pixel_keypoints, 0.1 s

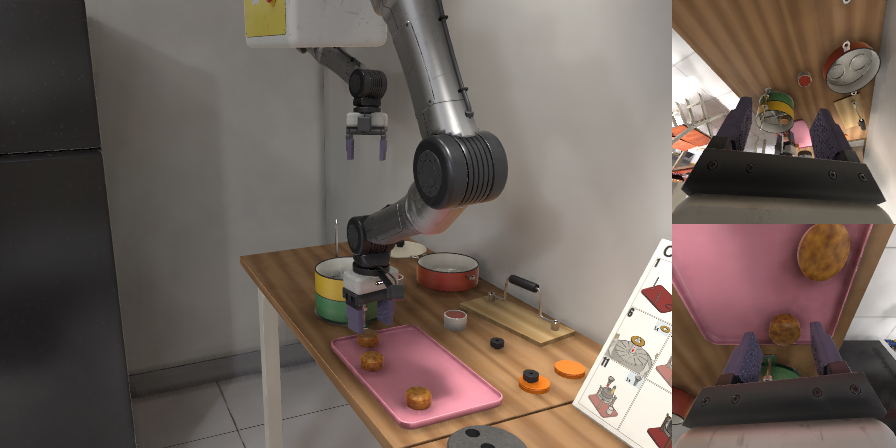R 66 185 1188, 1 96 27, -84 15 -52, 58. L 76 -171 1545, -2 99 14, 98 4 -21, 70. Base. Camera 562, -1 -96 -27

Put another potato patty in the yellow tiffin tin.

R534569506 L530323500
